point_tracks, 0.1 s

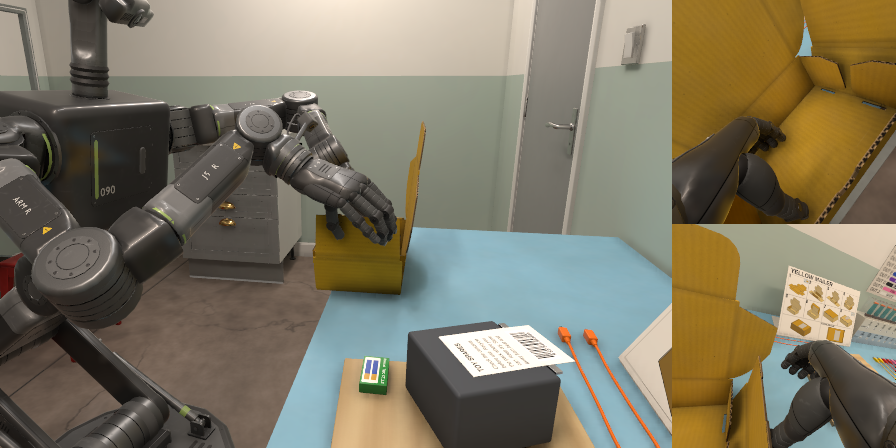R 47 10 733, 40 82 40, 78 -8 -62, 81, tips 14 -7 122, 21 89 125, 4 89 125, -13 89 122, -28 91 109. L 60 63 970, -3 98 19, -86 -13 49, 85, tips 14 4 124, 21 -96 126, 4 -95 124, -13 -97 121, -27 -96 107. Base. Camera 356, 0 -96 -29
0: (334.2, 162.4, 0.685)
1: (339.7, 231.7, 0.764)
2: (392.6, 227.1, 0.702)
3: (0.014, -0.007, 0.122)
4: (0.021, 0.089, 0.125)
5: (0.004, 0.089, 0.125)
6: (-0.013, 0.089, 0.122)
7: (-0.028, 0.091, 0.109)
10: (366.6, 195.8, 0.946)
11: (341.9, 249.3, 0.996)
12: (387.0, 257.4, 0.944)
13: (0.014, 0.004, 0.124)
14: (0.021, -0.096, 0.126)
15: (0.004, -0.095, 0.124)
16: (-0.013, -0.097, 0.121)
17: (-0.027, -0.096, 0.107)
base: (0.000, 0.000, 0.000)

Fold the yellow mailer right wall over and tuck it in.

0: (342.3, 155.3, 0.712)
1: (342.5, 227.2, 0.781)
2: (390.2, 225.6, 0.714)
3: (0.016, -0.003, 0.122)
10: (365.9, 203.3, 0.952)
11: (340.7, 255.5, 1.001)
12: (384.3, 264.7, 0.951)
13: (0.015, 0.001, 0.124)
14: (0.021, -0.095, 0.126)
15: (0.004, -0.096, 0.126)
17: (-0.027, -0.097, 0.106)
